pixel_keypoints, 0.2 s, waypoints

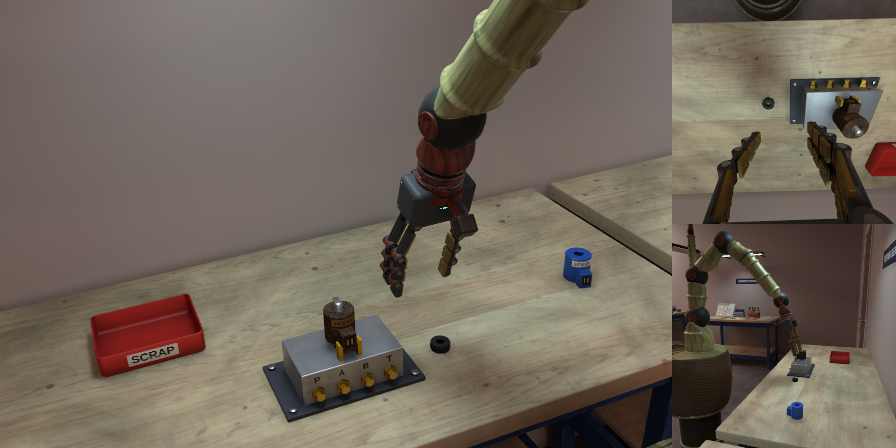R 125 71 1069, -6 73 68, -92 22 -32, 74. Camera 720, -5 -89 -46

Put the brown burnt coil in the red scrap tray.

R575492460588561472529584472
